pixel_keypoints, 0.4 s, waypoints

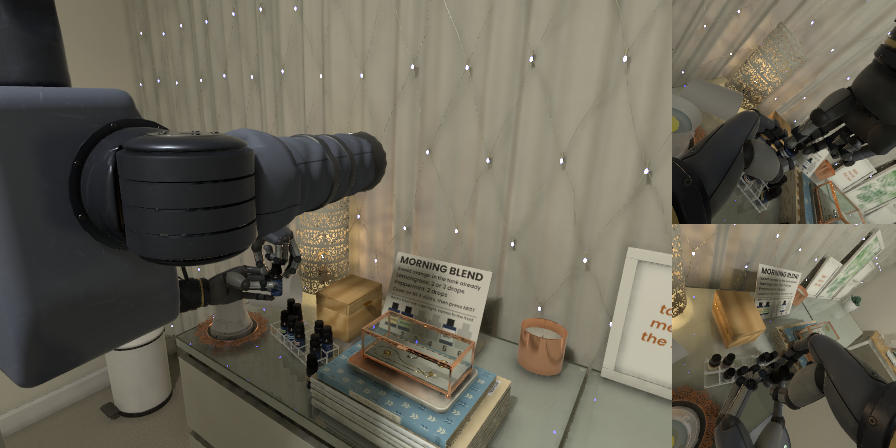R -126 96 872, 0 96 29, 100 1 -5, 33, tips 15 23 125, 24 71 126, 7 71 125, -10 41 62, -22 40 57. L -131 124 881, 99 10 -14, -16 25 -96, 18, tips 16 -30 124, 22 -63 126, 4 -62 125, -12 -60 122, -28 -59 110. Base. Camera 545, -1 -96 -28

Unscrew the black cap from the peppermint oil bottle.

R437483504430565504450566504t500506500i500493500m500495500r500499504l501499503 L385576502437589511439580494t504463481i498523491m500511496r501506498l500499500 B500500501
